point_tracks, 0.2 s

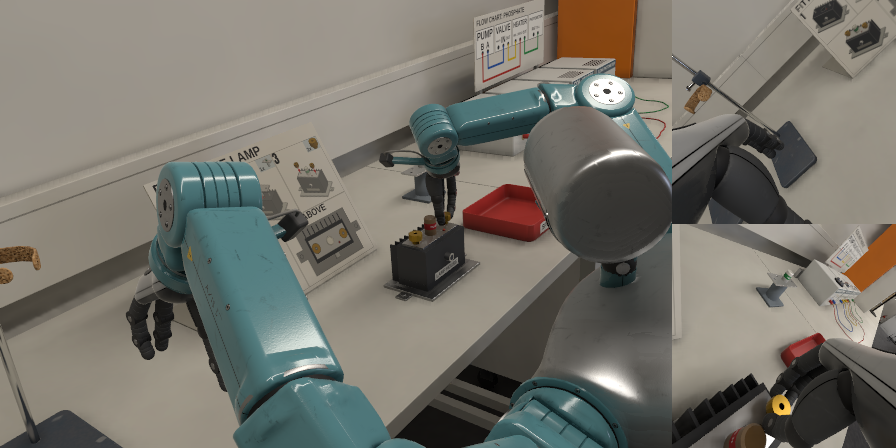R 204 -17 1268, 10 92 39, 35 -40 85, 16, tips 15 32 123, 24 62 124, 6 63 124. L -148 138 675, 10 92 39, 75 18 -64, 96, tips 15 12 123, 21 -106 124, 4 -106 125. Base. Camera 603, -10 -92 -39
0: (439.3, 153.8, 1.222)
1: (440.0, 217.8, 1.253)
2: (444.1, 210.5, 1.283)
3: (0.015, 0.032, 0.123)
4: (0.024, 0.062, 0.124)
5: (0.006, 0.063, 0.124)
10: (164.3, 252.8, 0.628)
11: (225.2, 378.5, 0.638)
12: (155.1, 342.4, 0.711)
13: (0.015, 0.012, 0.123)
14: (0.021, -0.106, 0.124)
15: (0.004, -0.106, 0.125)
base: (0.000, 0.000, 0.000)

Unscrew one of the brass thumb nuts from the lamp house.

0: (440.3, 153.0, 1.222)
1: (444.5, 215.4, 1.259)
2: (441.4, 211.3, 1.279)
3: (0.018, 0.053, 0.116)
4: (0.022, 0.052, 0.122)
5: (0.006, 0.053, 0.121)
10: (165.0, 252.1, 0.629)
11: (225.7, 377.7, 0.638)
12: (155.6, 341.8, 0.712)
